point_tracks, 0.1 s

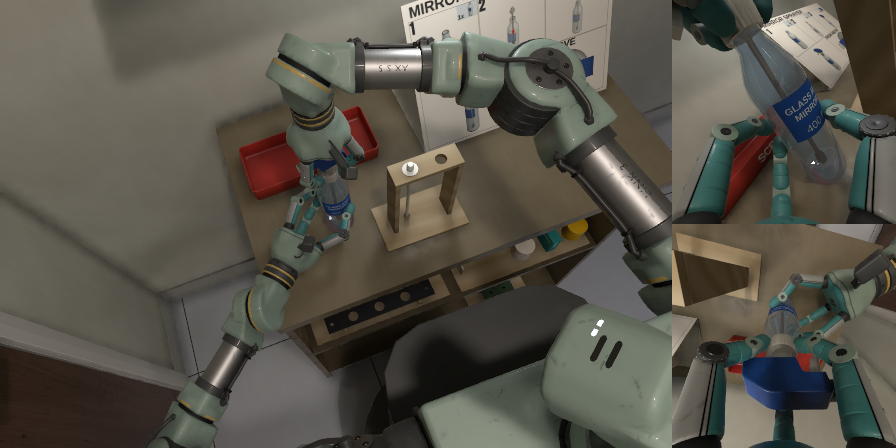R -17 -90 803, 9 41 91, -100 6 8, 27, tips 0 -26 145, 17 11 146, -17 10 146. L -21 -47 903, 47 -82 32, 87 39 -29, 42, tips 0 51 146, 10 -14 143, -14 -14 143. Base. Camera 883, -10 -41 -90
0: (315.8, 126.2, 0.695)
1: (339.1, 168.0, 0.802)
2: (311.0, 169.9, 0.805)
3: (0.000, -0.026, 0.145)
4: (0.017, 0.011, 0.146)
5: (-0.017, 0.010, 0.146)
10: (291.8, 251.8, 0.865)
11: (338.4, 204.5, 0.894)
12: (309.7, 192.0, 0.912)
13: (0.000, 0.051, 0.146)
14: (0.010, -0.014, 0.143)
15: (-0.014, -0.014, 0.143)
base: (0.000, 0.000, 0.000)

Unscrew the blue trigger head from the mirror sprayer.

0: (315.0, 125.0, 0.694)
1: (334.3, 165.4, 0.802)
2: (315.9, 171.3, 0.801)
3: (0.000, -0.001, 0.133)
4: (-0.017, -0.009, 0.119)
5: (0.018, -0.009, 0.117)
10: (291.9, 252.0, 0.866)
11: (335.0, 203.4, 0.897)
12: (313.2, 193.8, 0.911)
13: (0.000, 0.010, 0.133)
14: (0.011, 0.014, 0.134)
15: (-0.017, 0.011, 0.137)
